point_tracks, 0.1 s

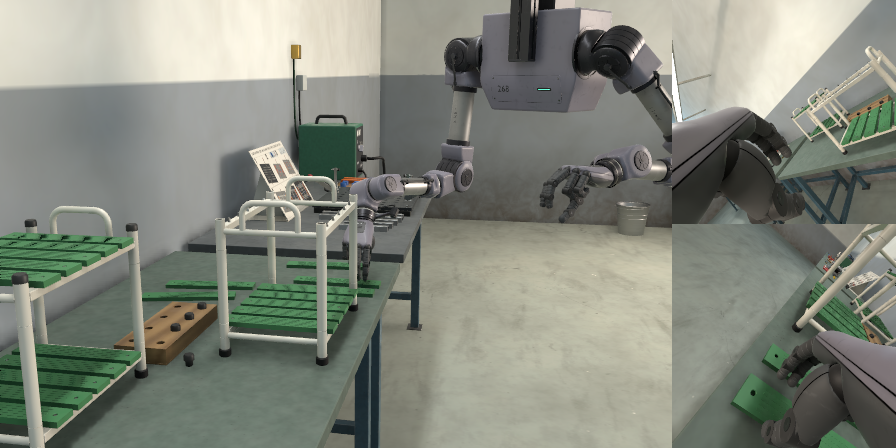R 75 128 1849, -1 98 21, -21 20 -96, 50, tips 15 14 124, 23 79 125, 5 79 125, -11 40 66, -27 37 59. L 463 -31 1472, -53 83 -17, 71 54 46, 43, tips 15 -18 124, 23 -76 126, 5 -75 126, -11 -40 66, -27 -38 60. Base. Camera 556, 0 -98 -21
0: (363.9, 227.2, 1.825)
1: (365.3, 268.1, 1.883)
2: (360.9, 275.1, 1.816)
3: (0.015, 0.014, 0.124)
4: (0.023, 0.079, 0.125)
5: (0.005, 0.079, 0.125)
6: (-0.011, 0.040, 0.066)
7: (-0.027, 0.037, 0.059)
10: (581.4, 161.7, 1.492)
11: (562.9, 216.4, 1.486)
12: (546.2, 200.0, 1.457)
13: (0.015, -0.018, 0.124)
14: (0.023, -0.076, 0.126)
15: (0.005, -0.075, 0.126)
16: (-0.011, -0.040, 0.066)
17: (-0.027, -0.038, 0.060)
base: (0.000, 0.000, 0.000)

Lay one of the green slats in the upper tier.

0: (364.3, 232.8, 1.828)
1: (366.1, 273.3, 1.887)
2: (361.5, 280.6, 1.820)
4: (0.024, 0.079, 0.125)
7: (-0.027, 0.038, 0.059)
10: (581.5, 161.7, 1.492)
11: (563.0, 216.3, 1.486)
12: (546.3, 200.0, 1.457)
16: (-0.012, -0.040, 0.065)
17: (-0.027, -0.038, 0.059)
